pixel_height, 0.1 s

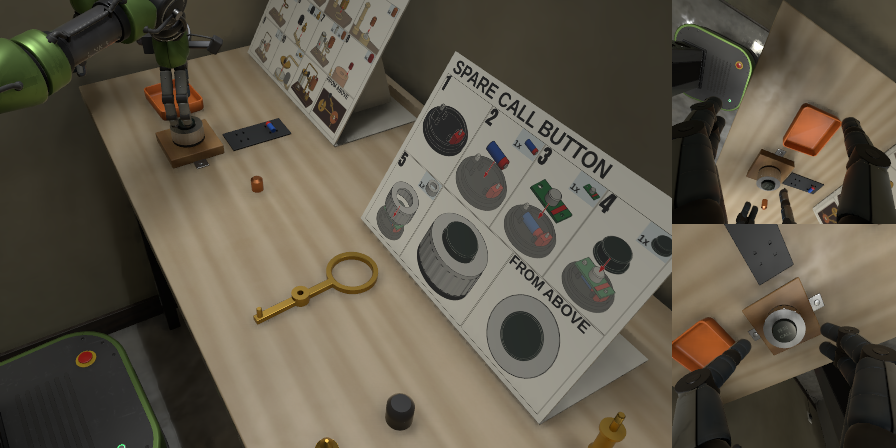R -272 588 943, 0 100 -1, 10 -1 -100, 77, tips 0 -46 146, 12 48 147, -12 48 147. L -438 565 1092, 0 100 0, 61 0 79, 126, tips 0 75 145, 12 -74 147, -12 -74 147. Base. Camera 683, 0 68 73, 100 0 0

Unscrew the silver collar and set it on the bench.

R182110080501501500501t500497500i500501500m500501500 L109051117 B500500500
